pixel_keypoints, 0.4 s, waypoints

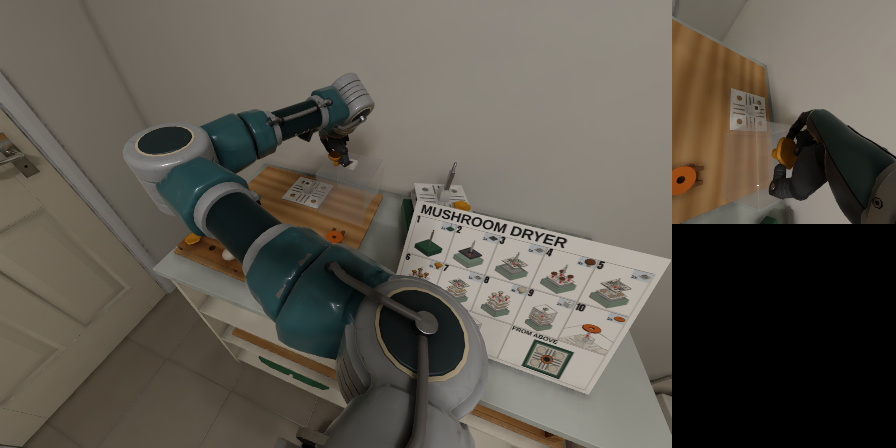R 4 -174 706, 21 59 78, -51 -61 61, 22, tips 16 21 107, 17 73 108, 6 44 67, -10 41 60, -21 40 54. Base. Head -68 45. Camera 615, 0 -70 -71

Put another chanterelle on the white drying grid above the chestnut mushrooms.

R549352516554418502551409500t500503499i500497499m500500500r499501500l500500500 B500500500
